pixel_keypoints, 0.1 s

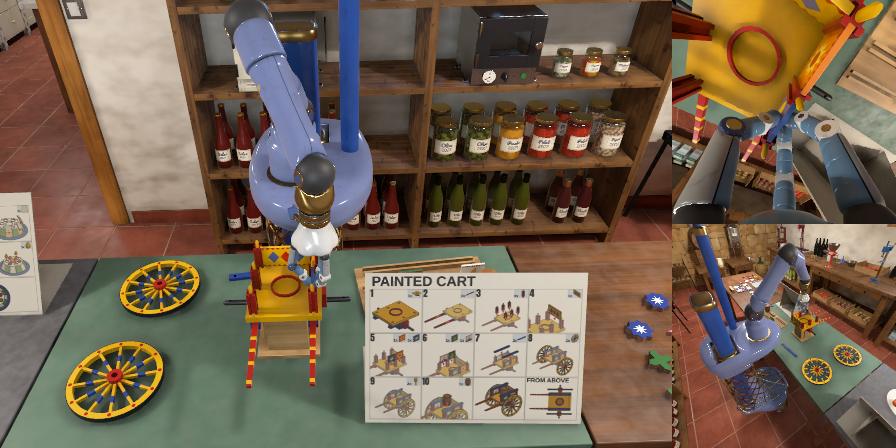R -44 115 1078, -2 82 58, 100 0 4, 1, tips 0 -12 146, 5 4 146, -5 4 146. Base. Camera 937, -2 -80 -60

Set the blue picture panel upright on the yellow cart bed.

R478512500475581500482581500t500500500 B500500500
